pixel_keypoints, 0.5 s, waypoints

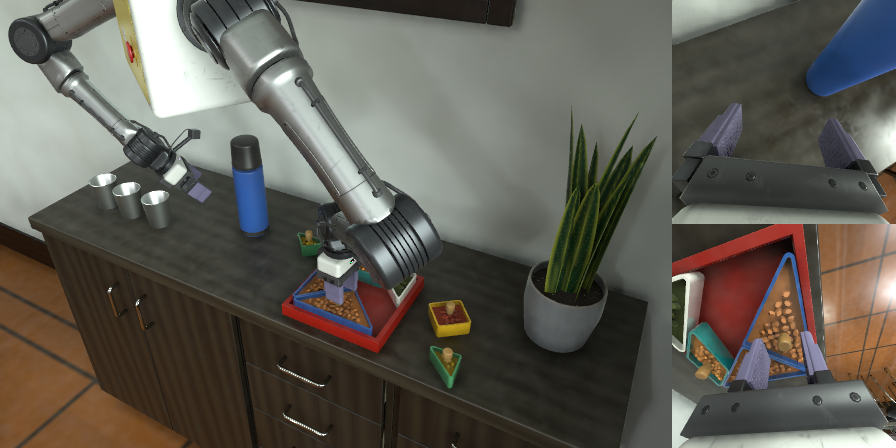R 11 135 1179, 2 83 56, -57 47 -68, 40. L -357 -101 1484, 60 47 65, 42 50 -76, 94. Base. Camera 1719, -2 -83 -56

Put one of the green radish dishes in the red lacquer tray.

R594570401602635401575651414 L326403500 B500500500
